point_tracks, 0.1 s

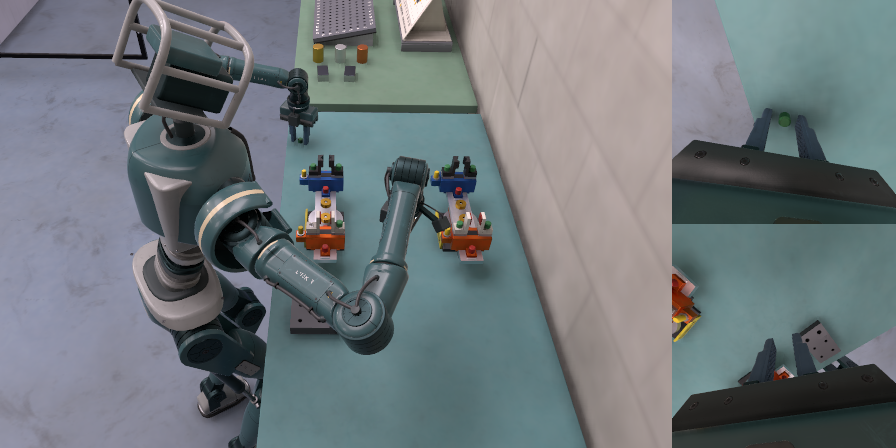R 132 56 1204, -2 71 70, -45 62 -64, 24. L -116 -273 1829, -1 71 70, 92 28 -26, 34. Base. Camera 1110, 2 -71 -70
0: (403.7, 208.1, 1.120)
1: (401.5, 242.8, 1.218)
2: (393.5, 256.3, 1.190)
10: (297.8, 106.0, 1.745)
11: (306.6, 140.0, 1.822)
12: (291.4, 136.0, 1.837)
base: (0.000, 0.000, 0.000)

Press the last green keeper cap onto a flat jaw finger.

0: (403.7, 208.1, 1.120)
1: (401.5, 242.8, 1.218)
2: (393.5, 256.4, 1.190)
10: (297.6, 105.9, 1.745)
11: (306.5, 139.9, 1.822)
12: (291.3, 135.9, 1.837)
